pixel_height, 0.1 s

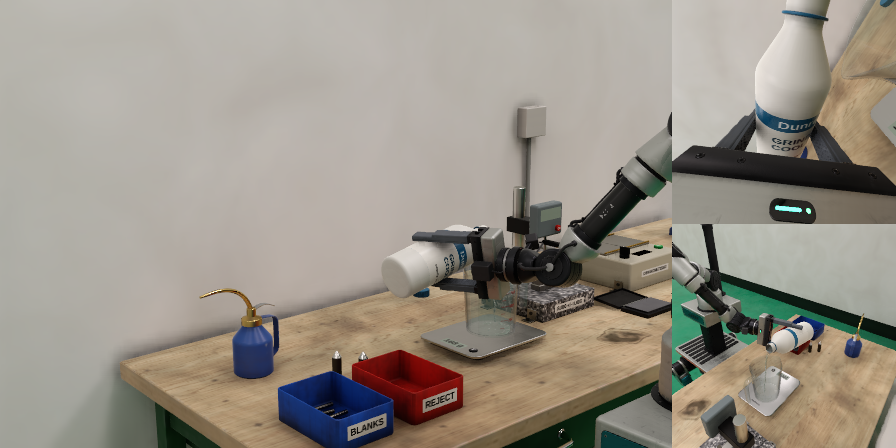R 161 489 1761, -84 7 54, 16 98 12, 84. Camera 689, 0 23 97, 100 2 0

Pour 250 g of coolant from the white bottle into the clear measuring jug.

R423256205498500503490
